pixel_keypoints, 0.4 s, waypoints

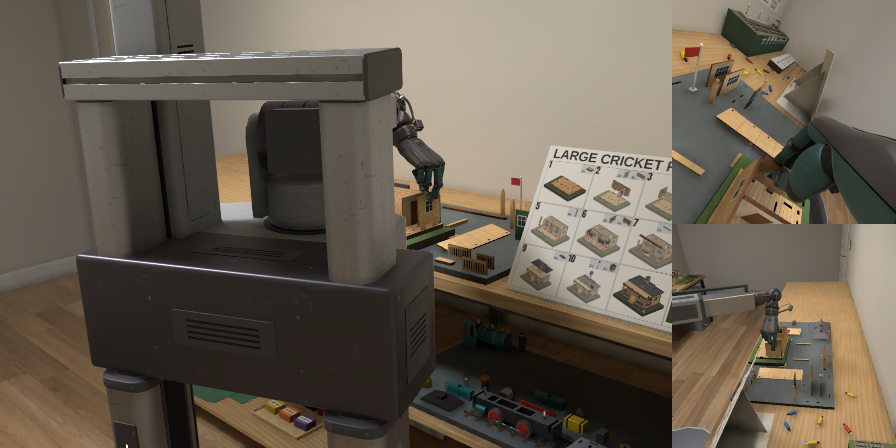R 221 -68 1778, 8 96 25, 65 14 -75, 0, tips 14 39 122, 23 54 121, 6 55 123, -8 29 65, -17 31 58. Base. Camera 550, -5 -96 -27

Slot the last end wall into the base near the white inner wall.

R591382501591457499595459502t500507498i500496499m500496499r500500499l501500501 B500500500
